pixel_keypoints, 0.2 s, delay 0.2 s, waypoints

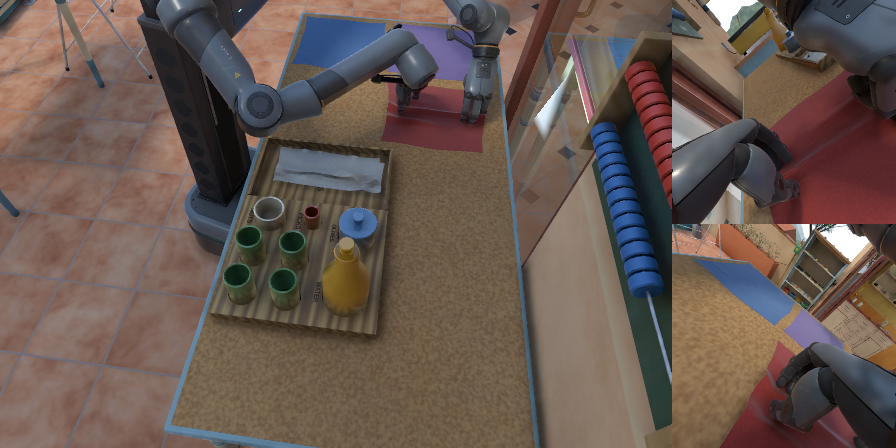R 174 -310 1236, 0 58 81, 14 -81 57, 19, tips 20 31 123, 25 66 124, 6 67 124, -13 40 67. L 337 -288 1220, 0 59 81, 13 -80 58, 25, tips 18 -25 124, 25 -67 125, 6 -67 124, -13 -40 67. Base. Camera 836, 0 -59 -81

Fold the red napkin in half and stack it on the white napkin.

R572261494565328492566311496t499495501i500501500m500500500r500500500 L641271495630324493630337496t501492499i500500500m500500500r500500500 B500500500
